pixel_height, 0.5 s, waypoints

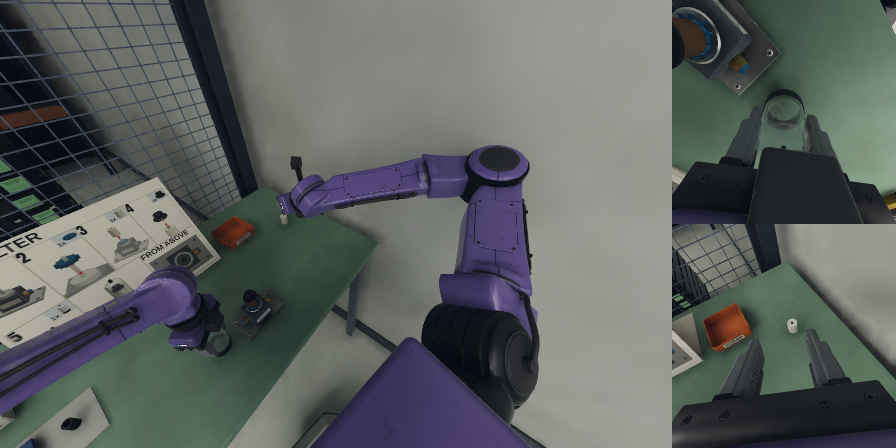R -139 412 526, -44 59 68, 84 0 54, 48. L -281 551 189, 0 100 -1, 2 -1 -100, 47. Base. Camera 612, 0 69 72, 100 0 0

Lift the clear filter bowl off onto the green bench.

R288200199 L216341043500507500490
